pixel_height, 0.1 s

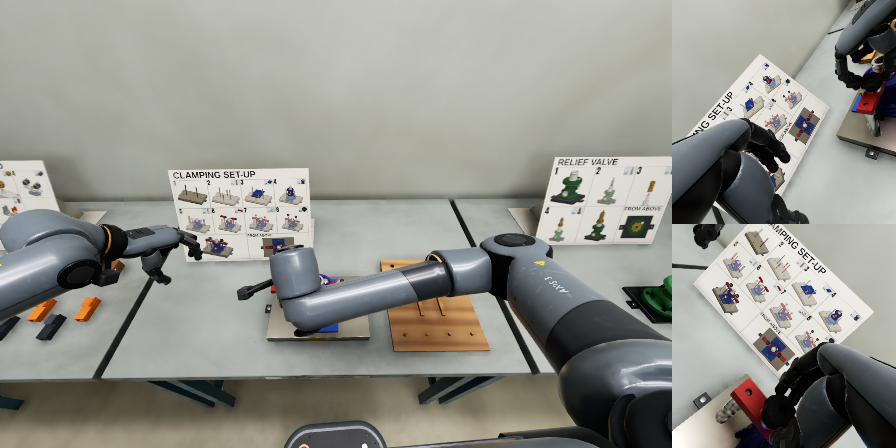R -109 531 313, 0 100 0, -26 0 97, 32, tips 10 21 123, 26 71 125, 6 69 124, -14 43 56. L -346 465 308, 0 100 0, -47 0 -88, 57, tips 17 -10 124, 27 -84 125, 6 -84 125, -13 -40 67. Base. Head -4 47. Camera 688, 0 73 68, 100 0 0

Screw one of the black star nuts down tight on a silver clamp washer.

R290279156500501500508t503495500i501506500m500506500r500499502 L180265223500500500499t500501500i500500500m500499500r500500500 B500500500 E500500
